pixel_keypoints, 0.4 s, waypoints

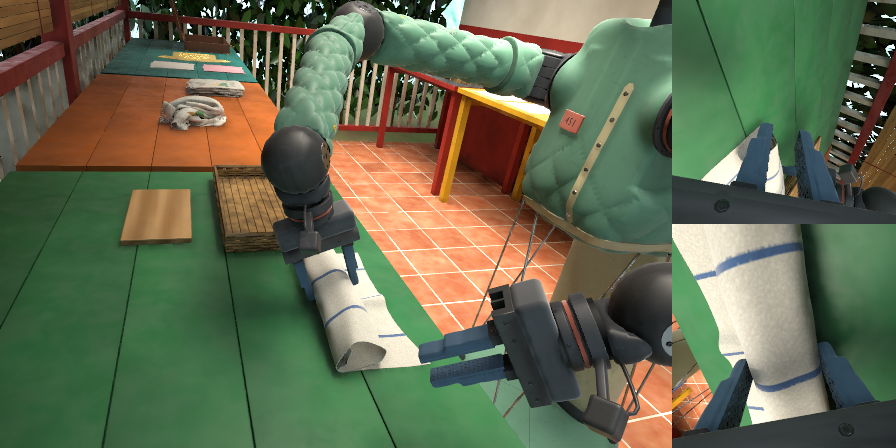R -8 90 696, 21 83 51, -94 32 -13, 60. L 103 144 468, -87 32 37, -43 -85 -29, 22. Camera 1226, 11 -89 -44

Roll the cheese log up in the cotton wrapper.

R503479514521581509474589494 L720666502591683500606730500
